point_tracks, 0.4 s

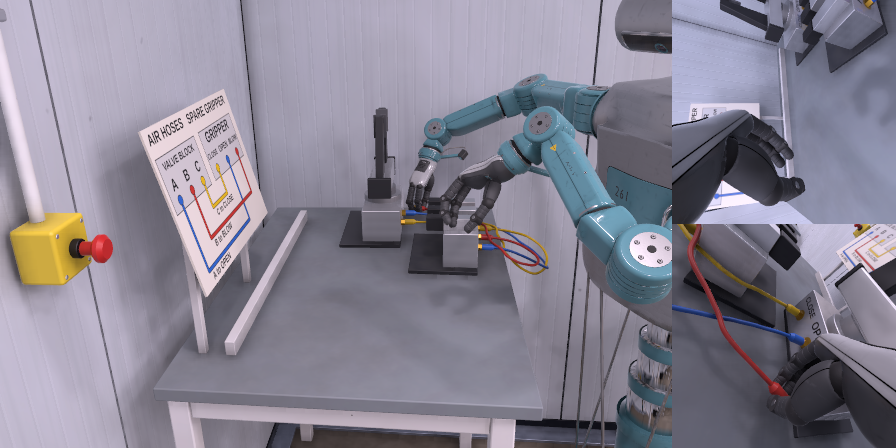R 244 -47 1767, 2 91 41, -63 33 -70, 10, tips 16 35 123, 20 59 125, 4 61 125. L 230 -3 1132, -42 91 -2, 59 26 -76, 26, tips 15 -26 125, 21 -68 125, 4 -67 125. Base. Camera 1520, -5 -93 -36
0: (421.4, 167.0, 1.718)
1: (422.5, 204.9, 1.778)
2: (417.0, 208.2, 1.757)
3: (0.016, 0.035, 0.123)
4: (0.020, 0.059, 0.125)
5: (0.004, 0.061, 0.125)
10: (486.8, 162.4, 1.134)
11: (469.3, 224.7, 1.115)
12: (450.7, 218.3, 1.150)
13: (0.015, -0.026, 0.125)
14: (0.021, -0.068, 0.125)
15: (0.004, -0.067, 0.125)
base: (0.000, 0.000, 0.000)

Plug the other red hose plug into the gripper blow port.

0: (422.4, 163.1, 1.711)
1: (419.6, 202.2, 1.767)
2: (418.4, 204.5, 1.749)
3: (0.016, 0.047, 0.119)
4: (0.020, 0.051, 0.122)
5: (0.004, 0.056, 0.123)
10: (486.7, 162.5, 1.134)
11: (469.2, 224.8, 1.115)
12: (450.6, 218.4, 1.150)
13: (0.015, -0.027, 0.124)
14: (0.021, -0.067, 0.125)
